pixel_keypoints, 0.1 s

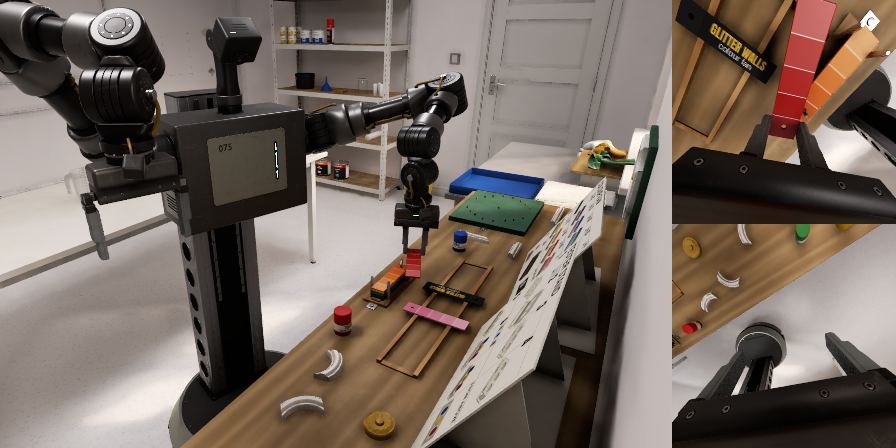R -284 22 675, 0 92 40, -77 25 -58, 110. L 207 67 1192, 1 92 40, -98 -7 17, 35. Base. Camera 622, 0 -92 -40

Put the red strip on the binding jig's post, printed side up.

R296405500 L569478493559539497574545490 B500500500
